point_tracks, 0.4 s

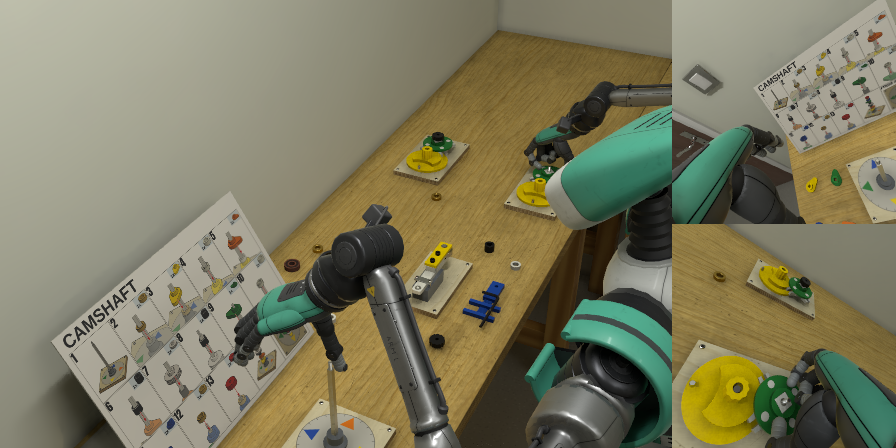R 469 -110 1909, 8 87 49, -69 -31 66, 24, tips 16 20 106, 16 74 108, 6 43 73, -10 39 63, -21 39 58. L -51 163 1089, 4 82 58, 95 15 -28, 96, tips 15 12 123, 21 -106 124, 4 -106 125, -13 -107 122, -28 -104 102. Base. Camera 1059, -4 -82 -57
0: (550.3, 122.6, 1.849)
1: (556.6, 175.7, 1.894)
2: (539.6, 170.2, 1.923)
3: (0.016, 0.020, 0.106)
4: (0.016, 0.074, 0.108)
5: (0.006, 0.043, 0.073)
6: (-0.010, 0.039, 0.063)
7: (-0.021, 0.039, 0.058)
10: (286.9, 278.6, 1.020)
11: (338.0, 362.0, 1.072)
12: (251.7, 344.4, 1.105)
13: (0.015, 0.012, 0.123)
14: (0.021, -0.106, 0.124)
15: (0.004, -0.106, 0.125)
16: (-0.013, -0.107, 0.122)
17: (-0.028, -0.104, 0.102)
base: (0.000, 0.000, 0.000)

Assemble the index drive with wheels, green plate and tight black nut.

0: (550.6, 118.2, 1.843)
1: (557.1, 171.6, 1.887)
2: (539.9, 166.1, 1.917)
5: (0.006, 0.043, 0.074)
6: (-0.010, 0.040, 0.066)
10: (286.8, 278.7, 1.020)
11: (337.9, 362.1, 1.072)
12: (251.6, 344.5, 1.105)
